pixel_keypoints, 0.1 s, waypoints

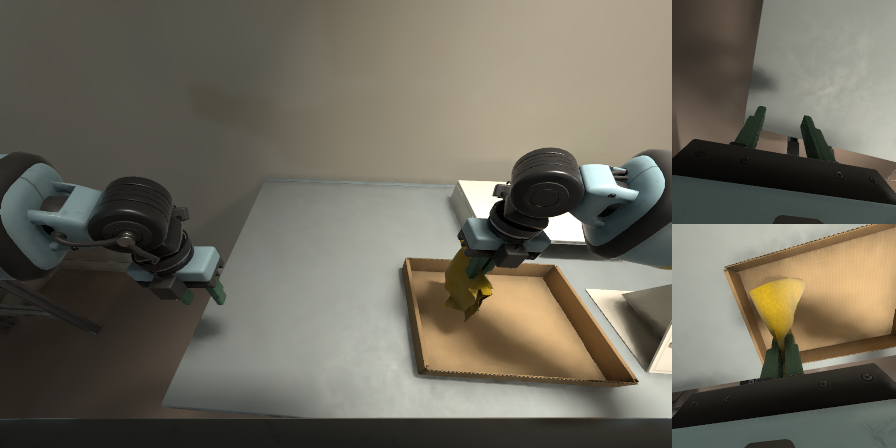R 269 92 459, 0 70 71, 100 5 -4, 5. L -242 134 436, 0 70 72, 100 0 0, 50. Base. Head 0 46. Camera 571, 0 -70 -72

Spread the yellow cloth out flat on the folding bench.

R669507503632569503642570503 L336549502387607501349607501 B500499500 E498501
